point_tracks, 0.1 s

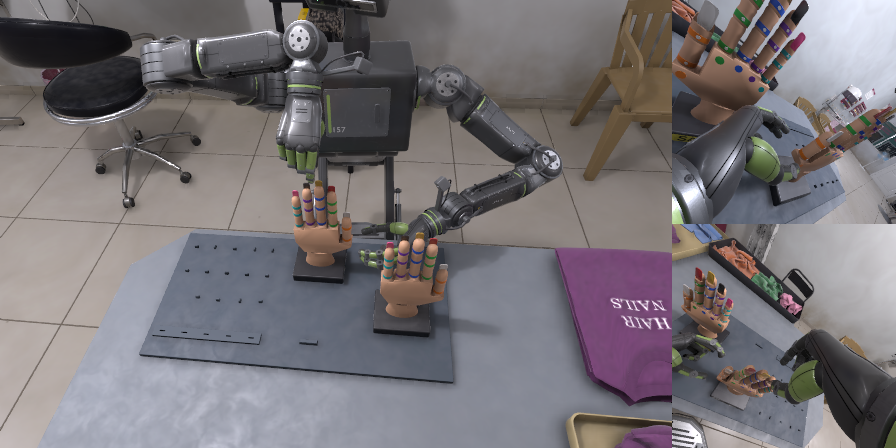R -45 -103 823, 2 66 75, -11 75 -66, 15, tips 15 25 124, 15 68 125, 6 44 74, -10 40 66, -21 39 60. L 67 42 955, -98 4 22, 12 -74 66, 50, tips 15 -14 124, 24 -79 125, 7 -80 125, -10 -40 66, -22 -39 60. Base. Camera 871, -4 -66 -75
0: (306.8, 115.4, 0.733)
1: (312.5, 162.9, 0.834)
2: (309.7, 175.1, 0.811)
3: (0.015, 0.025, 0.124)
4: (0.015, 0.068, 0.125)
5: (0.006, 0.044, 0.074)
6: (-0.010, 0.040, 0.066)
7: (-0.021, 0.039, 0.060)
10: (420.5, 240.4, 0.929)
11: (366.3, 230.0, 0.979)
12: (364.0, 254.5, 0.932)
13: (0.015, -0.014, 0.124)
14: (0.024, -0.079, 0.125)
15: (0.007, -0.080, 0.125)
16: (-0.010, -0.040, 0.066)
17: (-0.022, -0.039, 0.060)
base: (0.000, 0.000, 0.000)

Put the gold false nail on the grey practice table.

0: (309.7, 116.0, 0.735)
1: (314.8, 164.1, 0.835)
2: (312.6, 174.5, 0.815)
3: (0.015, 0.031, 0.124)
4: (0.015, 0.064, 0.125)
5: (0.006, 0.044, 0.073)
7: (-0.021, 0.039, 0.059)
10: (417.8, 239.9, 0.936)
11: (364.2, 229.5, 0.985)
12: (361.7, 253.8, 0.939)
16: (-0.010, -0.040, 0.067)
17: (-0.021, -0.039, 0.060)
